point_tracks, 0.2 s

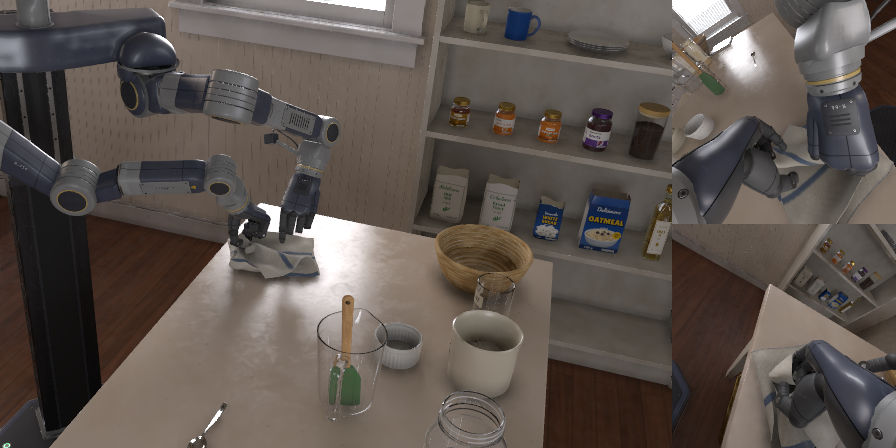R -214 50 1719, -13 90 41, 55 -28 79, 0, tips 18 38 106, 19 51 108, 6 45 62, -10 43 56, -22 42 51. L -113 15 1666, -23 77 59, 17 -57 81, 22, tips 15 -21 124, 15 -73 126, 6 -44 74, -10 -40 66, -22 -39 59. Camera 904, 7 -87 -48
0: (246.1, 197.1, 1.669)
1: (239.2, 246.2, 1.711)
2: (244.8, 243.5, 1.726)
3: (0.018, 0.038, 0.106)
4: (0.019, 0.051, 0.108)
5: (0.006, 0.045, 0.062)
6: (-0.010, 0.043, 0.056)
7: (-0.022, 0.042, 0.051)
10: (294.9, 186.8, 1.595)
11: (286.6, 224.4, 1.683)
12: (282.4, 235.3, 1.649)
13: (0.015, -0.021, 0.124)
14: (0.015, -0.073, 0.126)
15: (0.006, -0.044, 0.074)
16: (-0.010, -0.040, 0.066)
17: (-0.022, -0.039, 0.059)

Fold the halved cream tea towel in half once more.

0: (246.0, 197.1, 1.669)
1: (239.1, 246.1, 1.711)
2: (244.9, 243.5, 1.727)
3: (0.021, 0.061, 0.090)
4: (0.025, 0.030, 0.091)
5: (0.006, 0.045, 0.063)
6: (-0.011, 0.043, 0.056)
7: (-0.021, 0.042, 0.051)
10: (292.0, 199.0, 1.558)
11: (283.6, 231.1, 1.656)
12: (277.7, 243.7, 1.626)
13: (0.015, -0.020, 0.124)
17: (-0.021, -0.039, 0.059)
